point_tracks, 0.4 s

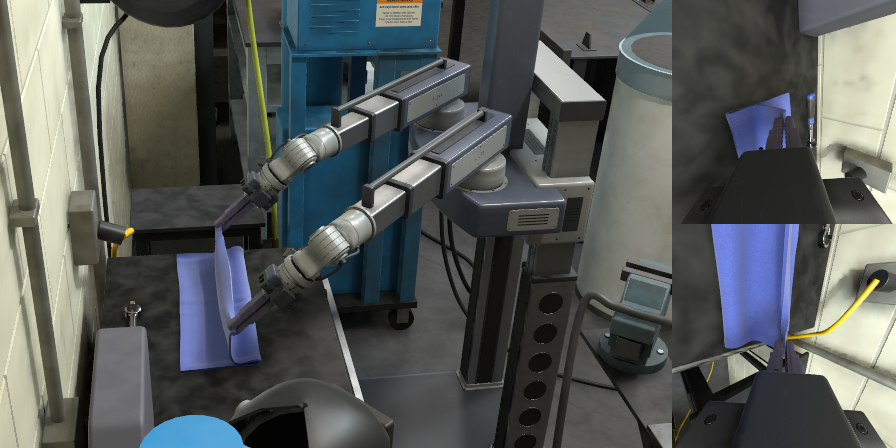R -257 1 2093, -74 63 22, -65 -59 -48, 4. L -189 193 1764, -74 64 22, -65 -59 -47, 4. Camera 1137, 4 -87 -50
0: (259.5, 189.1, 2.066)
1: (224.6, 226.4, 2.098)
2: (217.2, 220.2, 2.087)
10: (281.0, 285.1, 1.738)
11: (230.7, 321.3, 1.758)
12: (239.5, 328.0, 1.769)

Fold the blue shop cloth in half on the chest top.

0: (258.8, 189.4, 2.067)
1: (223.8, 226.6, 2.098)
2: (217.5, 221.4, 2.089)
10: (280.2, 285.6, 1.738)
11: (230.9, 322.6, 1.760)
12: (238.4, 328.2, 1.769)
